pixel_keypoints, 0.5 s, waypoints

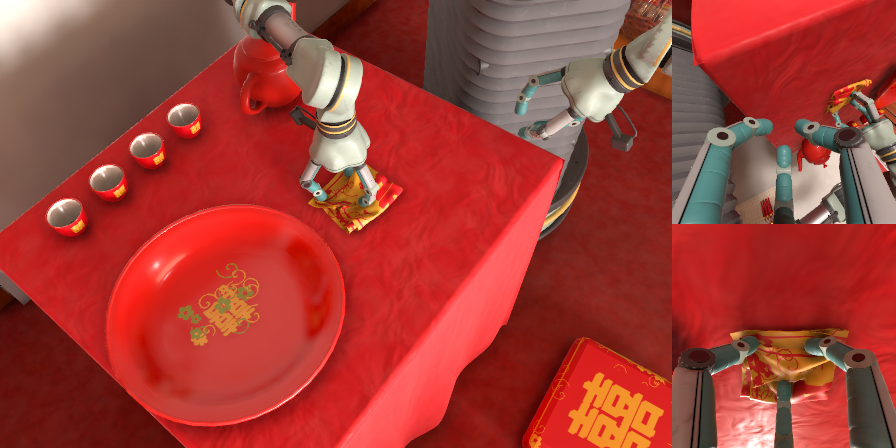R 15 -63 1018, 9 56 82, 95 -30 11, 62, tips 0 -41 146, 31 18 146, -35 20 146. L 309 -162 953, -54 30 79, -40 73 -56, 30, tips 0 23 147, 20 -12 146, -20 -12 147. Camera 831, -7 -55 -83

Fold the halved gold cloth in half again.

R506372501486455500536432501t500497501i508504501m498502501 L758292500688363499695331501t500500500i500500500m500500500
